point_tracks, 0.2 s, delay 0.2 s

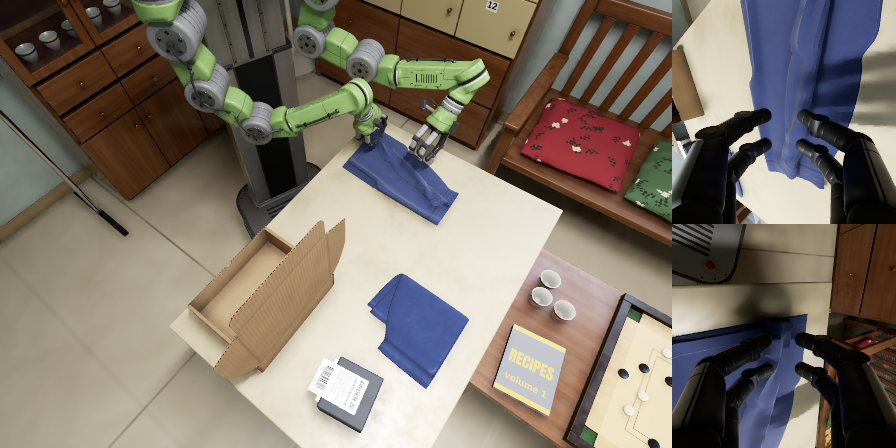R 126 -302 1269, 30 16 94, 54 -84 -3, 23, tips 18 -19 146, 18 20 147, -18 20 146, -18 -20 146. L 258 -213 1172, -43 74 52, 64 -16 75, 26, tips 18 21 147, 18 -21 146, -18 -21 147, -18 22 146. Base. Camera 995, -2 -51 -86
0: (365.0, 116.1, 1.156)
1: (369.6, 137.0, 1.270)
2: (376.7, 125.9, 1.269)
3: (0.018, -0.019, 0.146)
4: (0.018, 0.020, 0.147)
5: (-0.018, 0.020, 0.146)
6: (-0.018, -0.020, 0.146)
10: (442.4, 118.2, 1.110)
11: (423.4, 152.7, 1.189)
12: (416.1, 153.0, 1.155)
13: (0.018, 0.021, 0.147)
14: (0.018, -0.021, 0.146)
15: (-0.018, -0.021, 0.147)
16: (-0.018, 0.022, 0.146)
base: (0.000, 0.000, 0.000)

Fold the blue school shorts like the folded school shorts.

0: (368.0, 120.5, 1.115)
1: (372.0, 141.5, 1.229)
2: (379.0, 130.0, 1.229)
3: (0.018, -0.020, 0.146)
6: (-0.018, -0.020, 0.147)
10: (442.3, 118.3, 1.110)
11: (423.3, 152.8, 1.189)
12: (416.0, 153.2, 1.155)
13: (0.018, 0.022, 0.147)
15: (-0.018, -0.022, 0.146)
16: (-0.018, 0.021, 0.146)
